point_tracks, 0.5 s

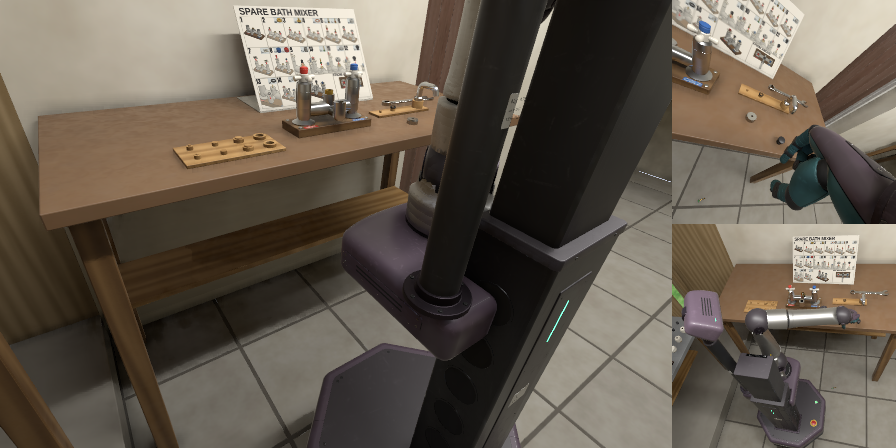R 347 -333 893, -5 84 54, -20 -53 82, 15, tips 15 26 124, 15 68 126, 6 44 74, -10 40 66, -21 39 60. Base. Camera 1151, 5 -84 -53
0: (491.7, 30.5, 0.828)
1: (481.7, 87.7, 0.878)
2: (474.3, 84.4, 0.907)
3: (0.015, 0.026, 0.124)
4: (0.015, 0.068, 0.126)
5: (0.006, 0.044, 0.074)
6: (-0.010, 0.040, 0.066)
7: (-0.021, 0.039, 0.060)
base: (0.000, 0.000, 0.000)

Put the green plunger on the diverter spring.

0: (491.3, 30.4, 0.828)
1: (481.3, 87.7, 0.878)
2: (474.0, 84.4, 0.907)
4: (0.015, 0.068, 0.125)
5: (0.006, 0.043, 0.075)
6: (-0.010, 0.041, 0.066)
base: (-0.001, 0.070, 0.001)
